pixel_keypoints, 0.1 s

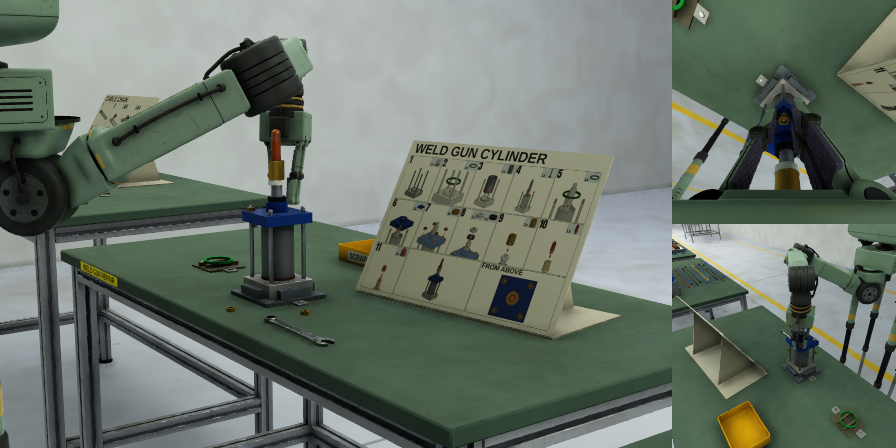R -93 -53 1726, -2 100 2, 97 2 -25, 19. Base. Camera 408, 0 -99 -17

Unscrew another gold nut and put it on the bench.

R450355499443455502455455497 B500500500
